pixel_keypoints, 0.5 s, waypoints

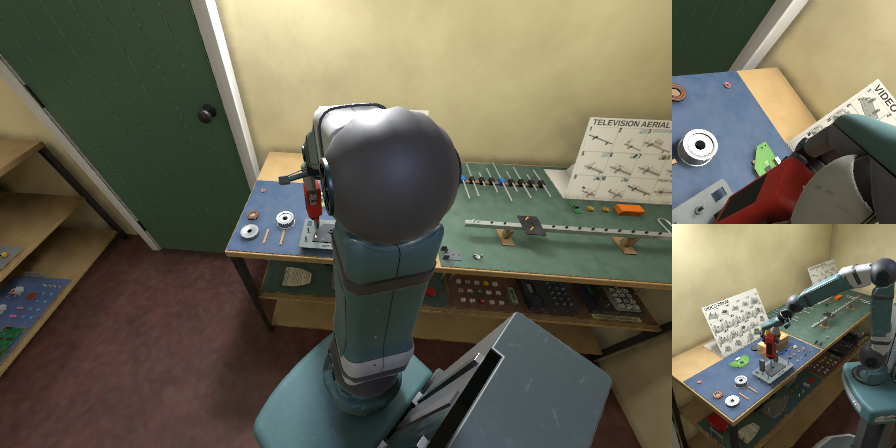R -66 -83 758, 2 68 74, -23 -71 66, 37, tips 18 19 125, 21 70 126, 4 72 125. Base. Head -43 49. Camera 735, 0 -66 -75

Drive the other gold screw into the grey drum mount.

R472403505478464512475449499t502529492i499481494m501492497 B500500500
